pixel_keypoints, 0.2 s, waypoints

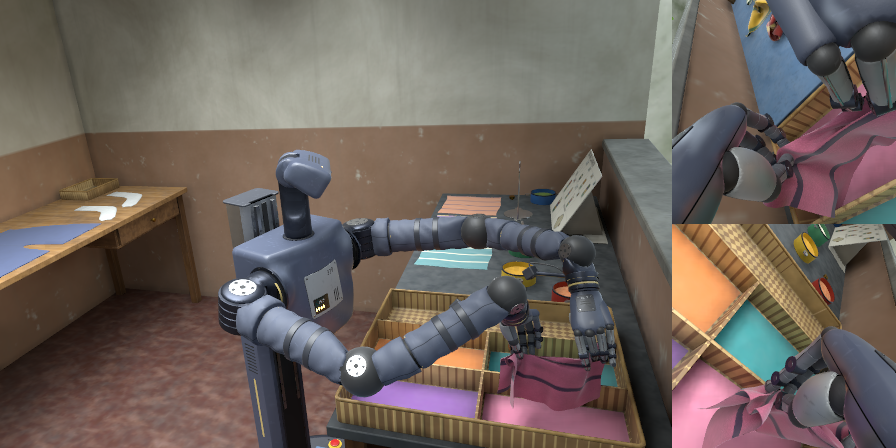R 396 278 1166, 28 92 28, 31 -36 88, 0, tips 12 41 123, 26 47 125, 4 52 127, -13 47 121, -28 49 109. L 526 279 1120, 28 93 26, 31 -34 89, 0, tips 19 -52 117, 20 -73 124, 4 -42 123, -12 -54 121, -27 -88 110. Base. Camera 1630, -8 -94 -34

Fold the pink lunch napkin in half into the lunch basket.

R669621512680696512680688512t505519492i494489495m501491495r500500500l500501500 L740627512t499499499m500502499r500500500l500498500 B500500500
